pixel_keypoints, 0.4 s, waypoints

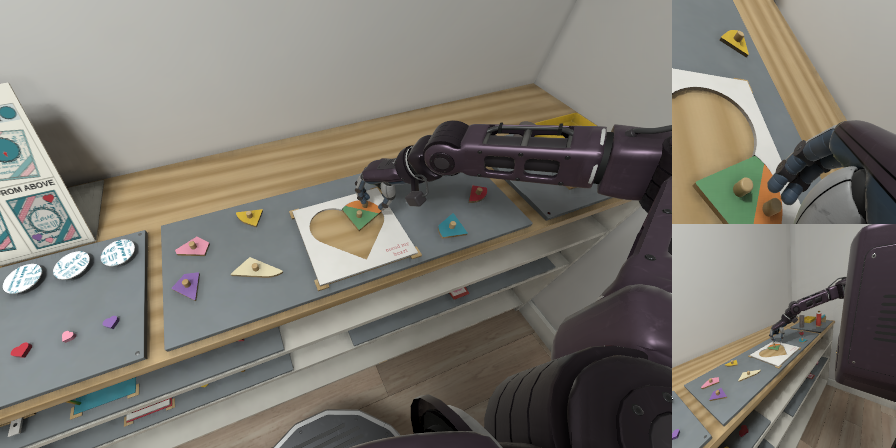R 76 -46 624, -3 58 81, -83 -46 30, 24, tips 12 21 104, 20 58 105, 5 58 105, -8 34 56, -18 32 49. Base. Head -22 52. Camera 526, 0 -61 -79

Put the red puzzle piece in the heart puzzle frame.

R574386504570467494555443513t500500500i500500500m500500500r500500500l500500501 B500500500
